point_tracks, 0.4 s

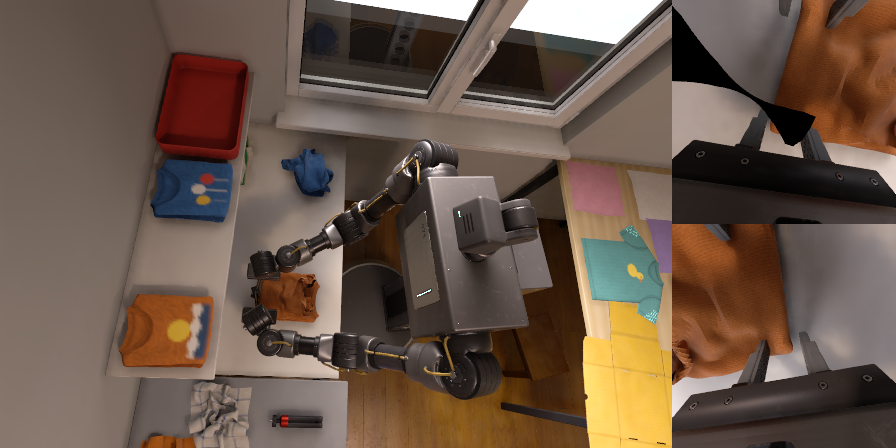R -259 195 1406, -14 32 94, -99 -8 -12, 42. L -264 314 1361, -14 13 98, 99 9 12, 42. Base. Camera 1434, 14 -33 -93
0: (263.1, 269.7, 1.293)
1: (272.8, 276.9, 1.409)
2: (255.6, 275.8, 1.402)
10: (258.3, 315.5, 1.243)
11: (269.3, 312.5, 1.365)
12: (251.5, 311.4, 1.357)
base: (0.000, 0.000, 0.000)

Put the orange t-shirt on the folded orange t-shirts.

0: (263.4, 270.1, 1.295)
1: (271.1, 276.9, 1.411)
2: (257.8, 276.1, 1.405)
10: (258.9, 315.5, 1.246)
11: (267.7, 312.3, 1.367)
12: (254.0, 311.5, 1.361)
